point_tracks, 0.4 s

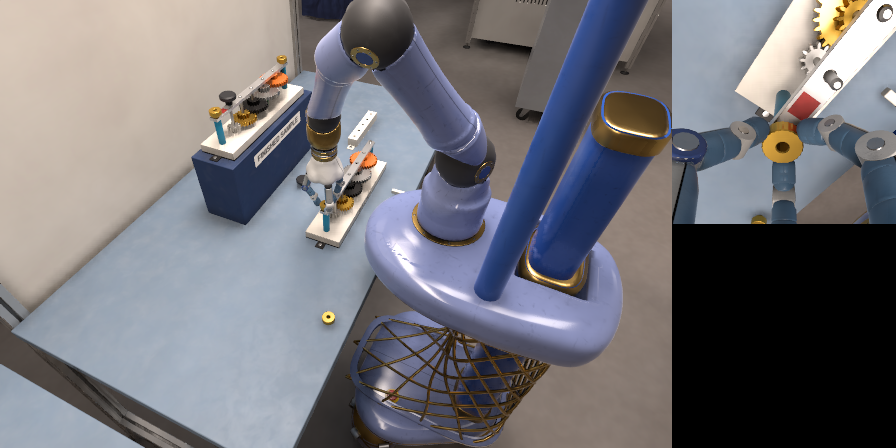R -26 -54 1033, 0 70 71, 95 22 -22, 25, tips 0 -20 146, 16 10 146, -19 11 146. Base. Camera 822, 0 -70 -71
0: (323.8, 164.0, 0.947)
1: (316.7, 200.1, 1.037)
2: (333.2, 203.7, 1.028)
3: (0.000, -0.020, 0.146)
4: (0.016, 0.010, 0.146)
5: (-0.019, 0.011, 0.146)
base: (0.000, 0.000, 0.000)

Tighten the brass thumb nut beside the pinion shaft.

0: (323.7, 164.3, 0.947)
1: (315.2, 203.1, 1.030)
2: (334.4, 201.2, 1.035)
3: (0.000, -0.024, 0.146)
4: (0.018, 0.011, 0.146)
5: (-0.021, 0.012, 0.146)
